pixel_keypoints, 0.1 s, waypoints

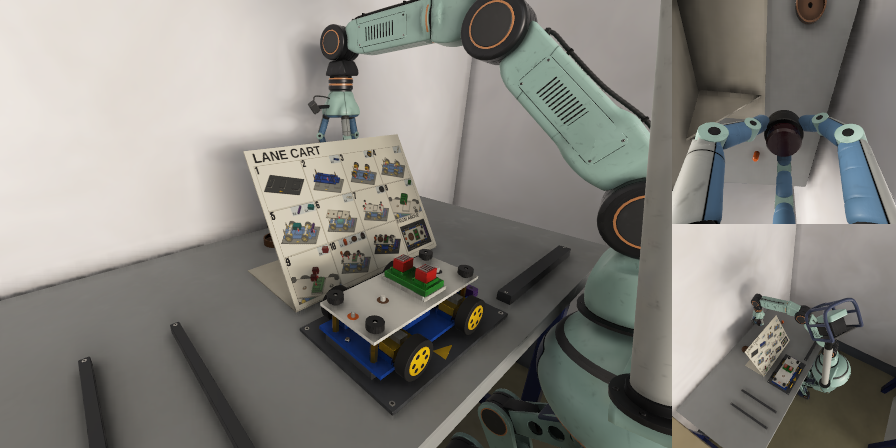R 12 -187 862, 0 93 37, -26 -36 90, 36, tips 0 -27 145, 23 14 146, -21 13 145. Base. Camera 360, 0 -93 -37

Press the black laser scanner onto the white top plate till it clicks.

R508294471509371479505369465t500535479i458474465m540477466 B500500500
